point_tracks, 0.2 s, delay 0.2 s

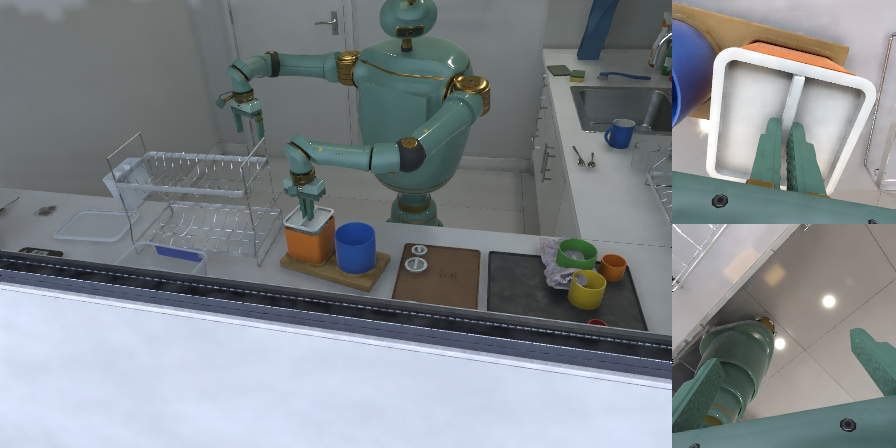R -294 -313 1760, 7 82 57, -71 -36 60, 110. L -82 -26 1497, 8 82 57, -88 -21 42, 7. Base. Camera 994, -7 -82 -57
0: (243.5, 98.9, 1.691)
1: (261.4, 137.1, 1.721)
2: (238.3, 127.5, 1.799)
10: (302.4, 178.7, 1.429)
11: (303.2, 213.3, 1.503)
12: (311.1, 215.2, 1.492)
base: (0.000, 0.000, 0.000)

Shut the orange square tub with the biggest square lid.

0: (243.6, 98.8, 1.691)
1: (261.5, 137.0, 1.721)
2: (238.4, 127.4, 1.799)
10: (303.2, 181.7, 1.435)
11: (304.6, 216.5, 1.507)
12: (310.5, 217.9, 1.499)
